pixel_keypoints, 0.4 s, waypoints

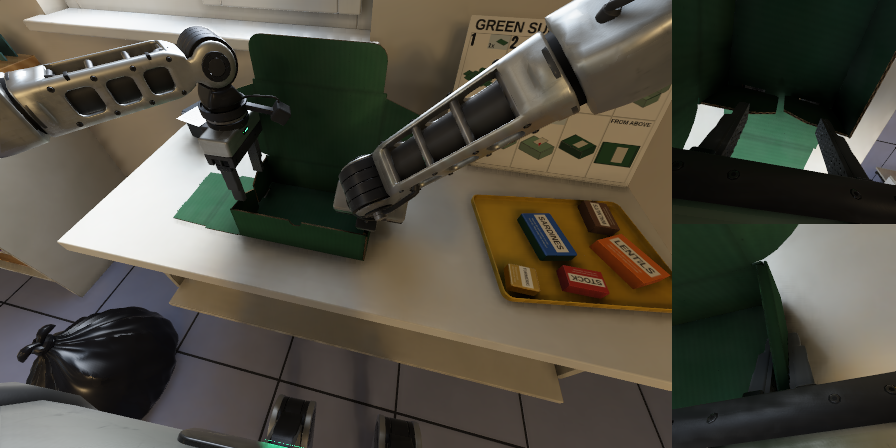R 70 -25 537, 14 10 98, 97 18 -16, 10. L -166 -86 521, 1 63 78, -22 76 -61, 73. Base. Camera 429, 0 -64 -77

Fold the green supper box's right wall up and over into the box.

R531477548527490537538493539 L395358529402468519423418525 B500500500
